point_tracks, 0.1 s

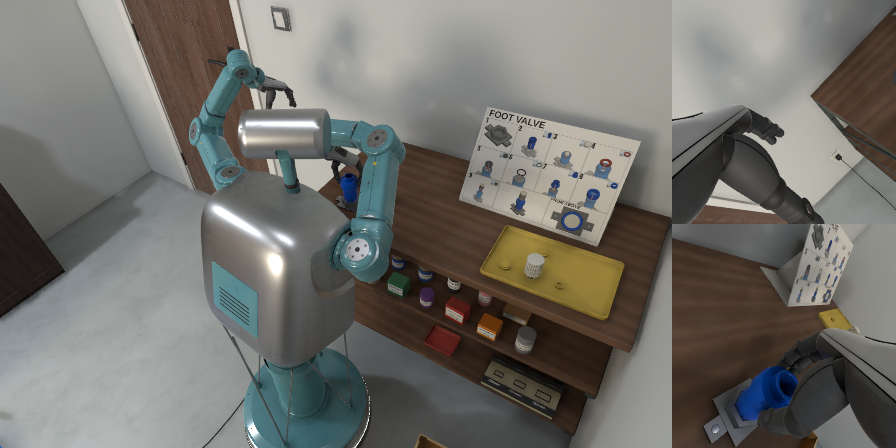R 42 -140 1487, 10 73 68, 97 7 -22, 49, tips 15 15 124, 25 79 126, 6 79 125. L -184 -374 1537, 10 74 67, -66 55 -51, 96, tips 15 12 123, 21 -106 124, 4 -106 125. Base. Camera 999, -10 -74 -67
0: (344.9, 148.0, 1.406)
1: (337.6, 178.9, 1.494)
2: (358.5, 180.0, 1.480)
3: (0.015, 0.015, 0.124)
4: (0.025, 0.079, 0.126)
5: (0.006, 0.079, 0.125)
10: (272.7, 75.7, 1.457)
11: (266.7, 117.7, 1.507)
12: (291.8, 102.7, 1.567)
13: (0.015, 0.012, 0.123)
14: (0.021, -0.106, 0.124)
15: (0.004, -0.106, 0.125)
base: (0.000, 0.000, 0.000)

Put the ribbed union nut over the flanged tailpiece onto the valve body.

0: (345.0, 148.6, 1.407)
1: (339.9, 179.6, 1.494)
2: (356.3, 180.5, 1.482)
3: (0.019, 0.048, 0.116)
4: (0.022, 0.062, 0.123)
5: (0.006, 0.063, 0.121)
10: (272.8, 75.8, 1.457)
11: (266.8, 117.7, 1.507)
12: (291.9, 102.7, 1.567)
